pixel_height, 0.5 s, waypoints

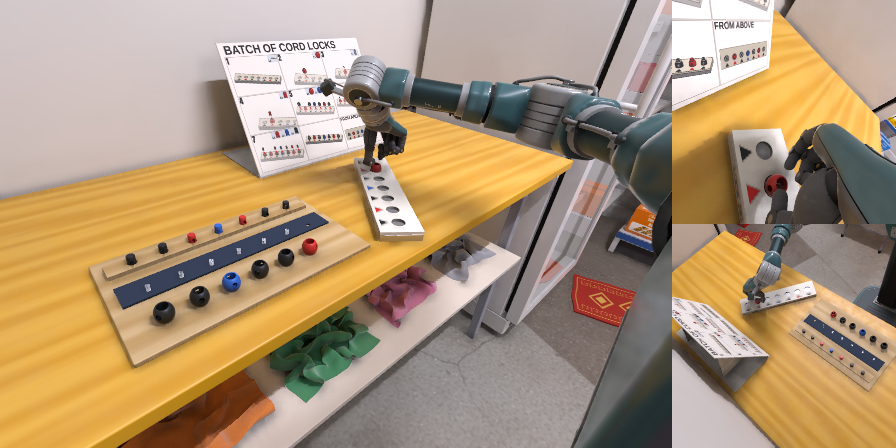R 110 330 792, 0 100 0, 60 0 80, 13, tips 17 27 107, 18 66 107, 6 43 74, -10 41 65, -22 40 59. Base. Camera 367, 2 53 84, 100 -4 0

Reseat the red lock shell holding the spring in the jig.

R377149071t500501500i500500500m500500500r500499501l500499501 B500500500
